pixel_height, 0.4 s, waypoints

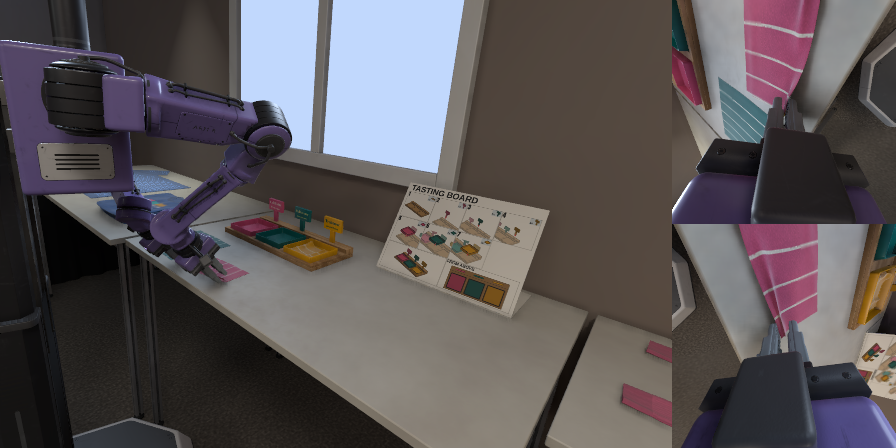R -286 448 928, 37 79 49, 47 -62 63, 15. L -428 453 1032, 36 80 48, -49 60 -64, 8. Base. Camera 473, 2 29 96, 100 -8 0

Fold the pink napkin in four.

R214270044479500515504 L180257022477500517516 B500500500
